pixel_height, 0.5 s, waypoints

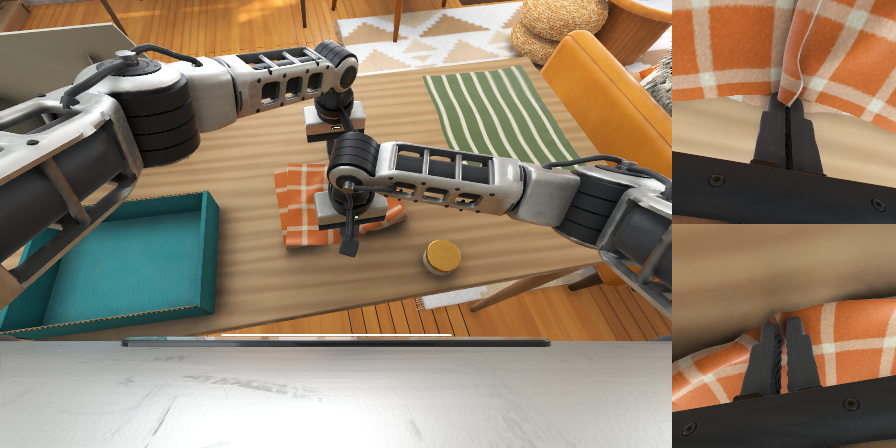R 23 509 241, 0 100 0, -99 0 -17, 7. L -4 507 427, 0 100 0, -99 0 -16, 2. Base. Head 0 63. Camera 523, 0 89 45, 100 0 0

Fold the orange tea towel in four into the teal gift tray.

R347232010500500500497 L335160018495499499498 B500500500 E501500
